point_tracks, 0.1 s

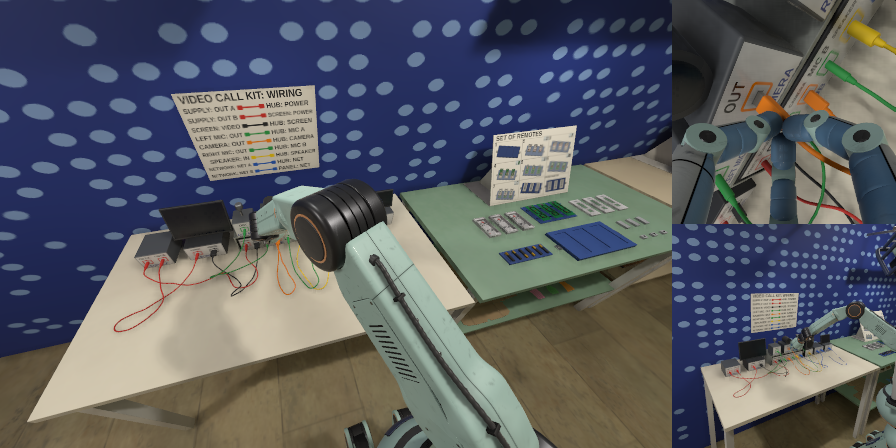R -233 25 842, -17 8 98, 14 99 -6, 2, tips 0 -10 147, 7 4 143, -8 4 143. Base. Head -14 44. Camera 731, 0 -72 -69
0: (269.1, 227.7, 0.724)
1: (272.6, 226.8, 0.842)
2: (273.3, 232.5, 0.841)
3: (0.000, -0.010, 0.147)
4: (0.007, 0.004, 0.143)
5: (-0.008, 0.004, 0.143)
base: (0.000, 0.000, 0.000)
head: (-0.244, 0.767)

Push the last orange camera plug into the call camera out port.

0: (269.0, 227.6, 0.725)
1: (272.5, 226.8, 0.843)
2: (273.2, 232.0, 0.842)
4: (-0.001, 0.001, 0.139)
5: (0.000, 0.001, 0.139)
